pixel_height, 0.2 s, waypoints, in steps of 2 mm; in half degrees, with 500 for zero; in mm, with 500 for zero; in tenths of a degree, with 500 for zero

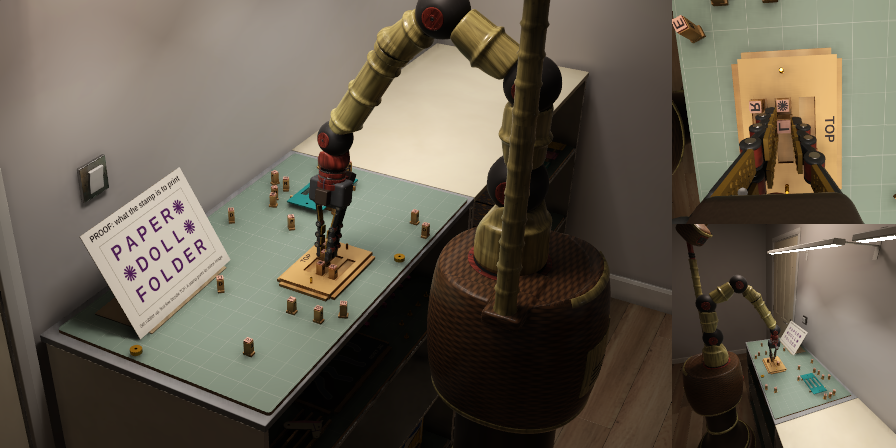R -24 1240 1968, -8 98 -15, -87 1 50, 15. Base. Camera 2228, 0 51 86, 100 0 0

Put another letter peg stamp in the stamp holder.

R324252490500500500494 B500500500
